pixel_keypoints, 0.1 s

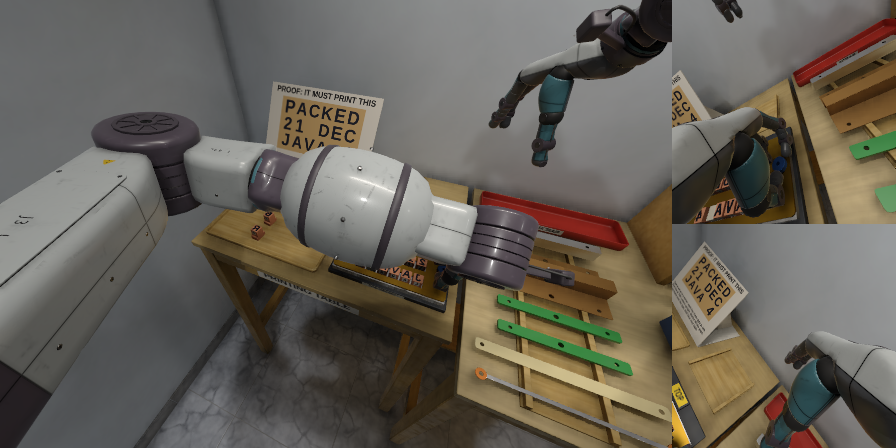R 343 -165 489, 0 70 72, -5 -71 70, 119, tips 21 -14 152, 30 130 154, 6 130 154. L 224 102 544, 0 69 72, -19 71 -68, 4, tips 11 -39 134, 39 -72 135, 9 -55 95. Base. Head -3 46. Camera 490, 0 -70 -72

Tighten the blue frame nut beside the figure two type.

R718260501t500500500i500500500m500500500 L624514503606579498604561506t501502499i499495500m500500499 B500500500
